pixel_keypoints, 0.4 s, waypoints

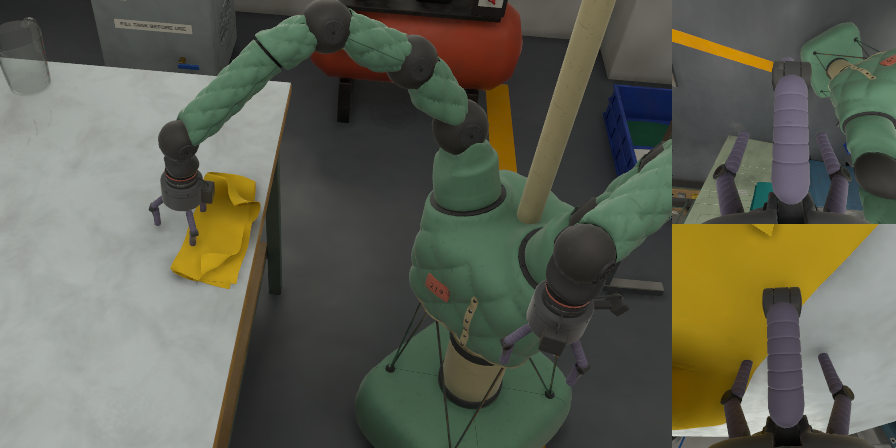R -319 7 1613, -10 67 73, -57 57 -60, 101. L 311 203 1165, -4 68 74, -64 -58 50, 102. Camera 2027, 4 -68 -73

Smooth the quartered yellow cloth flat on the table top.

R379450500399484501360536499 L721627500
